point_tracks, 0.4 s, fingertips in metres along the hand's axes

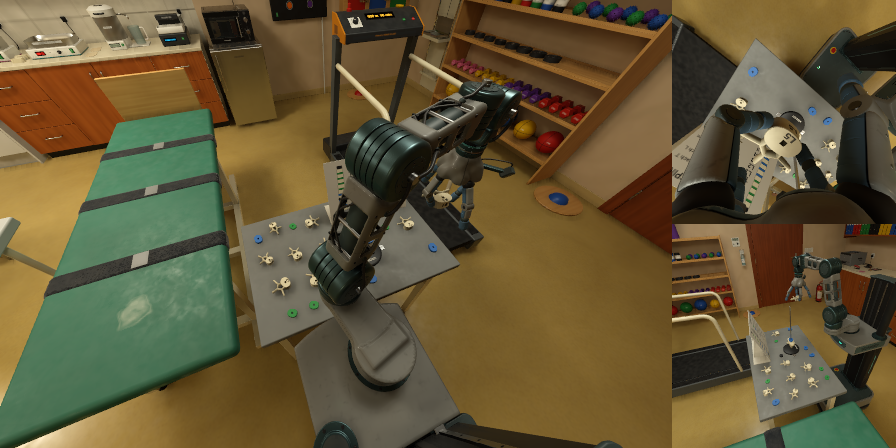R 307 -70 645, 1 62 78, -96 22 -17, 46, tips 0 -32 157, 97 0 156, 0 33 157, -97 0 156. Base. Head -22 52. Camera 856, 0 -62 -78
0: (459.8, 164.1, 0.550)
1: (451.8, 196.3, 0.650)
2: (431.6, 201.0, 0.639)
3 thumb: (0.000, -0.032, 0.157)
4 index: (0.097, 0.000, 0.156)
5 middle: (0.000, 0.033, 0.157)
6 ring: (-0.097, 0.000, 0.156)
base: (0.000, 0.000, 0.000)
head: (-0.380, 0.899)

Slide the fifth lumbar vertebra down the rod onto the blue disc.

0: (452.8, 128.5, 0.496)
1: (442.4, 169.8, 0.595)
2: (425.7, 173.9, 0.585)
3 thumb: (0.000, -0.021, 0.153)
4 index: (0.098, 0.000, 0.156)
5 middle: (0.000, 0.014, 0.150)
